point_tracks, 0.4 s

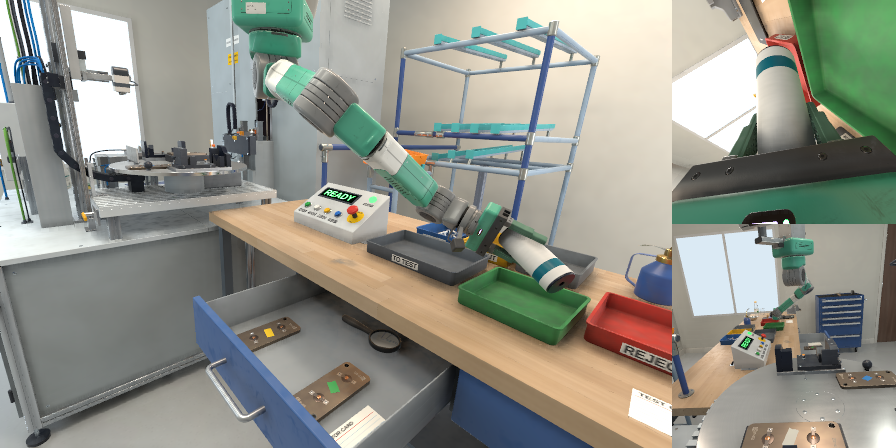R 416 57 693, 80 47 -36, -17 76 62, 60. Camera 528, 5 -96 -28
0: (476.0, 223.5, 0.737)
1: (540.5, 236.1, 0.668)
2: (520.3, 262.8, 0.718)

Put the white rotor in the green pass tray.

0: (475.9, 231.9, 0.743)
1: (537.0, 251.0, 0.681)
2: (517.8, 271.4, 0.728)
